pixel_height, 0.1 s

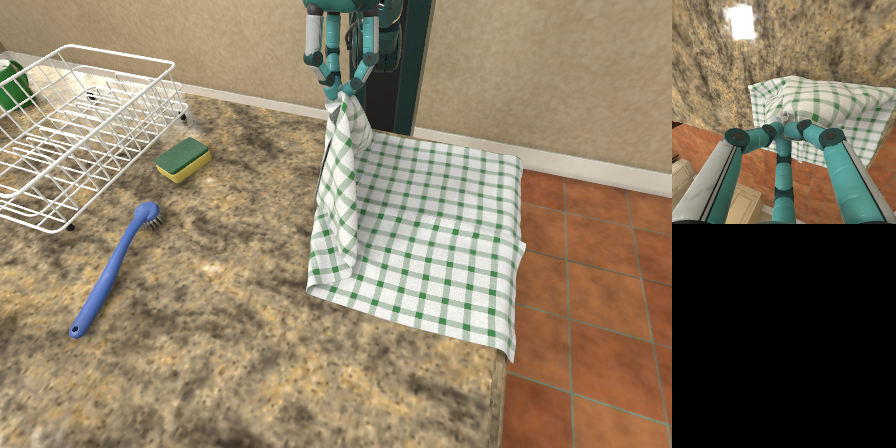R -7 271 452, -6 94 -33, 74 27 62, 2, tips 0 -9 152, 8 5 151, -8 5 151. Camera 498, -3 79 61, 100 4 0

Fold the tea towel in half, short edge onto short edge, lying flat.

R337087228500500500532t500530479i469482472m532481471
